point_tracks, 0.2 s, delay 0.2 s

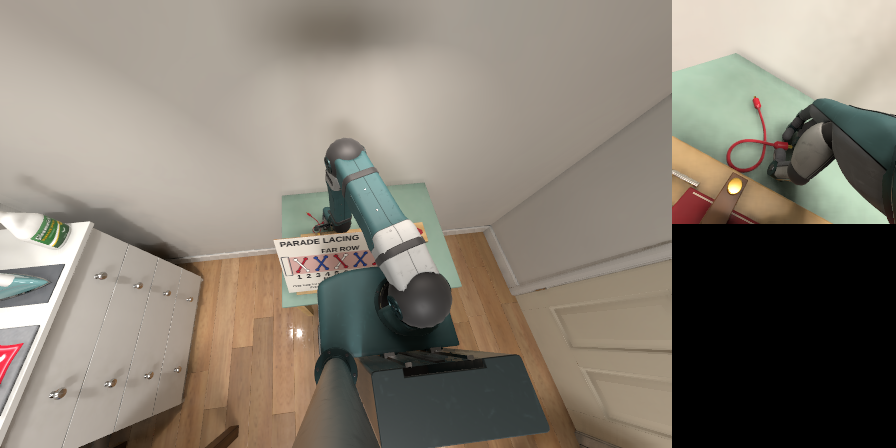R -57 -7 1085, -26 46 85, -9 -89 45, 9, tips 18 30 107, 18 63 108, 6 44 74. Base. Head -6 63. Camera 965, 0 -45 -89
0: (328.9, 208.8, 0.983)
1: (323.3, 224.2, 1.078)
2: (322.9, 218.9, 1.091)
3: (0.018, 0.030, 0.107)
4: (0.018, 0.063, 0.108)
5: (0.006, 0.044, 0.074)
base: (0.000, 0.000, 0.000)
head: (-0.098, 1.101)

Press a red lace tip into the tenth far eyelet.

0: (328.9, 209.6, 0.988)
1: (323.3, 224.0, 1.086)
2: (323.0, 220.2, 1.095)
3: (0.018, 0.033, 0.107)
4: (0.019, 0.055, 0.108)
5: (0.006, 0.043, 0.074)
